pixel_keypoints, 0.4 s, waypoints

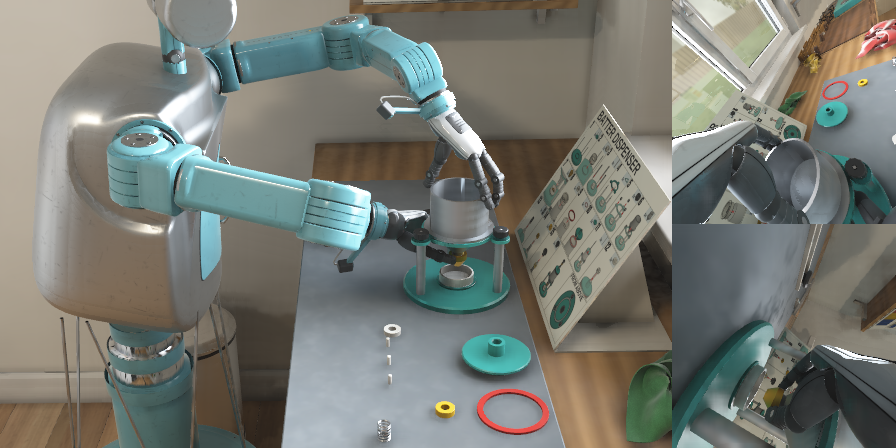R 205 50 1652, 83 51 -24, 48 -42 77, 15, tips 15 27 125, 15 67 126, 6 45 62. L 209 -53 1596, 2 89 45, -76 -28 58, 96, tips 14 18 120, 21 -111 122, 3 -109 124. Base. Camera 865, -3 -89 -45

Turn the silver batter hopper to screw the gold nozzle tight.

R559489499614545503618537496t502514496i501488497m500500500 L624352500588456474655447526t501505497i500505502m501505502 B500500500
